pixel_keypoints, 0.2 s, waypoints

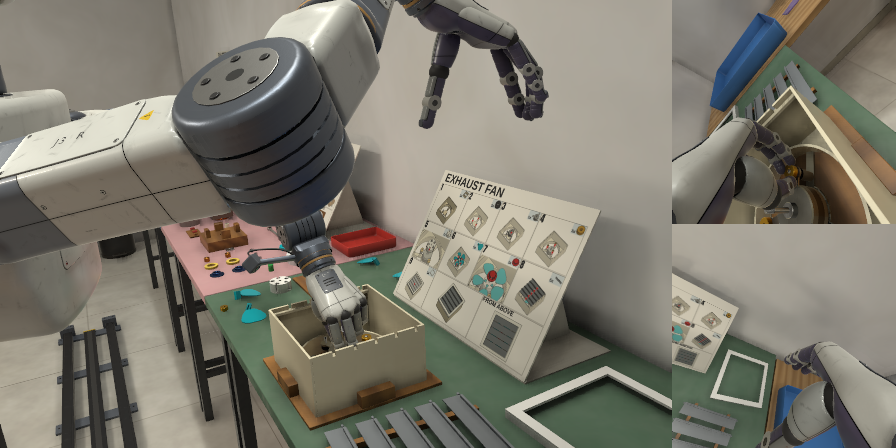R 162 -128 669, 8 95 29, 98 -13 14, 96, tips 15 -12 123, 21 106 124, 4 106 125, -13 107 122, -28 104 102. L 10 210 957, 23 92 30, -38 -20 90, 8, tips 13 -35 124, 24 -60 125, 6 -57 124, -10 -42 57, -22 -41 51. Base. Camera 1346, -8 -95 -29

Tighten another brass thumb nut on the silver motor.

R635167500589341500684325500t500500500 L482594501503684496504692503t504485496i499509497m500506497r500500500l500499499 B500500500
